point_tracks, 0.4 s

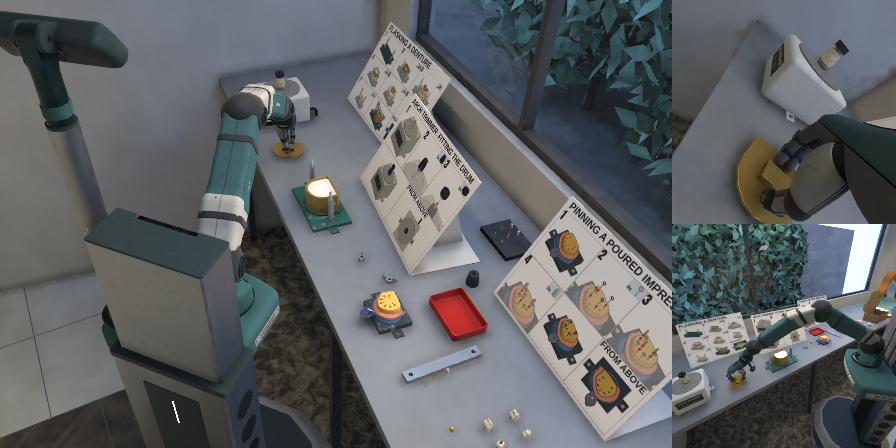R -150 -246 1976, 6 74 67, 7 -67 74, 33, tips 16 24 123, 21 71 125, 4 73 125. Base. Camera 1940, 0 -75 -66
0: (282.4, 111.2, 1.896)
1: (285.7, 149.1, 1.957)
2: (287.9, 139.3, 1.996)
3: (0.016, 0.024, 0.123)
4: (0.021, 0.071, 0.125)
5: (0.004, 0.073, 0.125)
base: (0.000, 0.000, 0.000)

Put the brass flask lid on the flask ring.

0: (282.2, 111.6, 1.896)
1: (285.0, 150.1, 1.955)
2: (287.6, 139.1, 1.998)
3: (0.015, 0.021, 0.124)
4: (0.022, 0.073, 0.125)
